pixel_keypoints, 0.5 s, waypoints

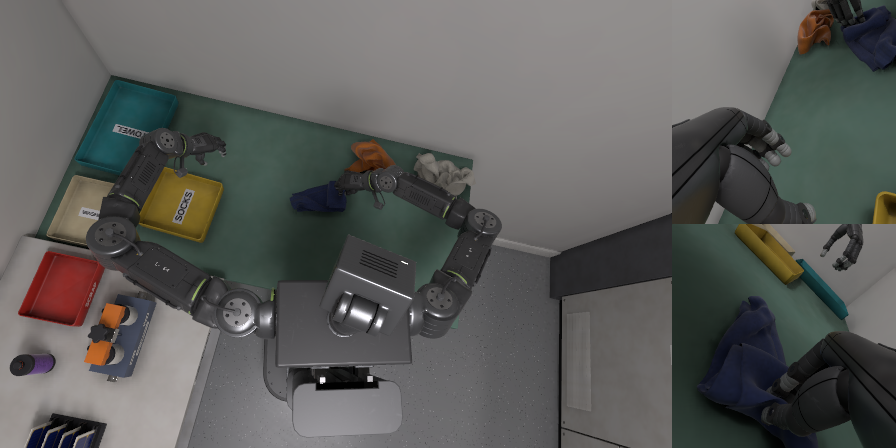R 20 -107 1285, -30 25 92, -93 -27 -23, 4, tips 13 28 106, 19 44 106, 4 45 106, -10 40 102, -23 40 92. L -372 -201 1162, -4 26 97, -83 53 -17, 45, tips 13 -10 104, 18 -68 105, 3 -68 105, -10 -68 102, -23 -70 92. Base. Camera 1213, 11 -30 -95

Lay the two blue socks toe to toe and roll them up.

R508423484512447485508447490t501522492i498489496m500495498r500499499l500501500 L366373500369407501386393499t500500500i500499500m500500500r500500500l500500500 B500500500
